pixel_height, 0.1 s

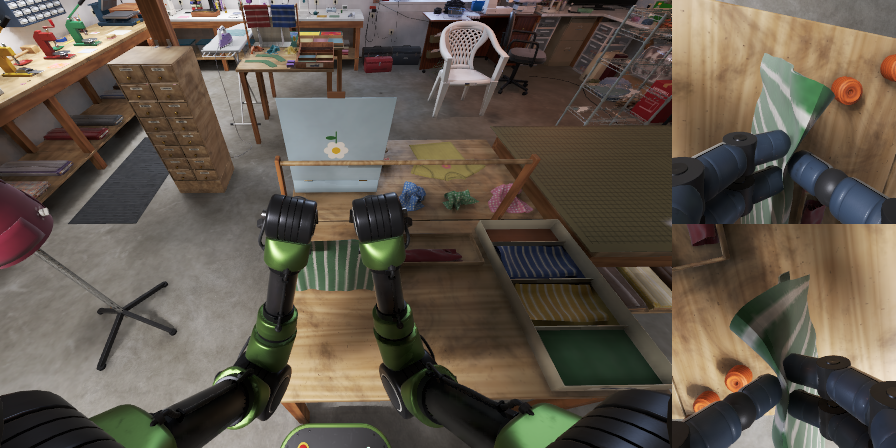R 76 524 407, 1 98 17, -7 17 -98, 0, tips 0 -9 143, 12 8 145, -12 8 145. L -82 525 404, -2 98 17, -8 -17 98, 0, tips 0 11 143, 12 -5 145, -12 -5 145. Base. Head 0 48. Camera 881, 0 74 67, 100 0 0

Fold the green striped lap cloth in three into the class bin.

R366242357t500502500i500499500m500499499 L302243356t500498499i500501499m500501499 B500500500 E499500
